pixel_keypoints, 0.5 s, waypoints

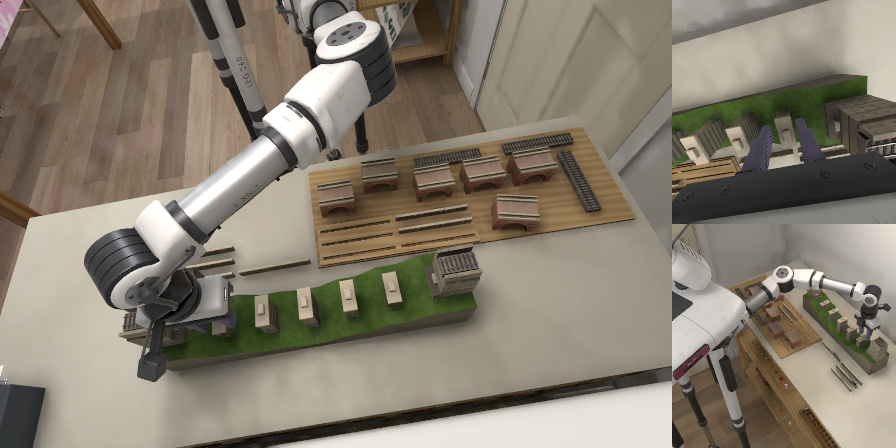R -187 152 579, 12 48 87, -98 18 3, 33. Base. Camera 670, -12 -47 -87

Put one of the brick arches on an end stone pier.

R398534474442586472409582485 B500500500
